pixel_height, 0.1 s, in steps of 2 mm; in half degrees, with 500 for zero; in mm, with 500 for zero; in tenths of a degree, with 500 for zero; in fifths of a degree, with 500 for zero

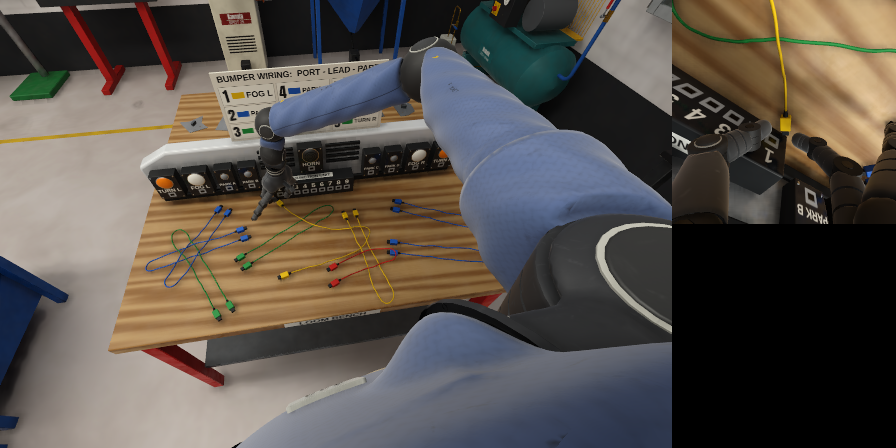R -209 837 756, -7 98 19, -75 7 -66, 79, tips 0 -28 177, 15 126 155, -15 22 178. Base. Head -30 53. Camera 1750, 0 80 60, 100 0 0

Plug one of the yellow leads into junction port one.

R280197456500500500502t500500500i500500500m500505500 B500500500
